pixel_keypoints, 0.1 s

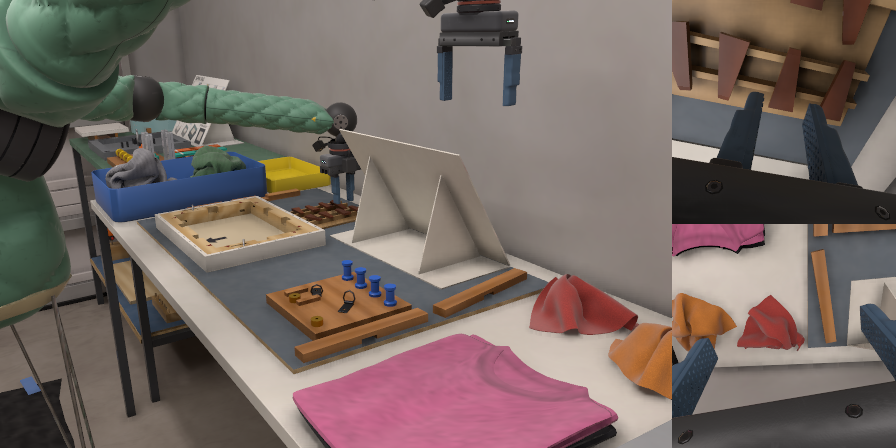R 215 -197 995, 4 95 30, -64 -21 74, 110. L 20 -70 1739, 5 95 30, 83 -20 52, 32. Base. Camera 530, -4 -95 -30

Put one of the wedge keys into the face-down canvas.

R640184500 L505399503 B500500500
